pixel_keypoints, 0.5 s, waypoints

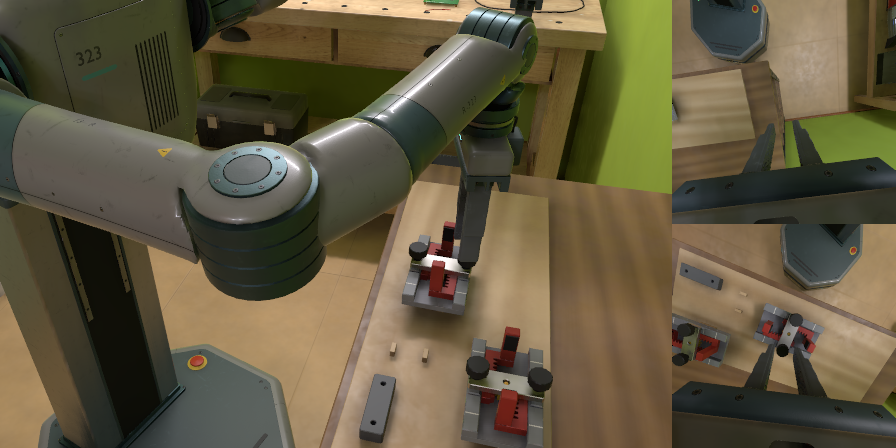R 169 22 821, 1 81 59, 3 -59 81, 35. L 300 -263 1073, 0 81 59, 25 -57 78, 33. Base. Camera 608, -1 -81 -59

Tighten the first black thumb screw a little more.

R641426514638563514623524512 L688159500 B500500500
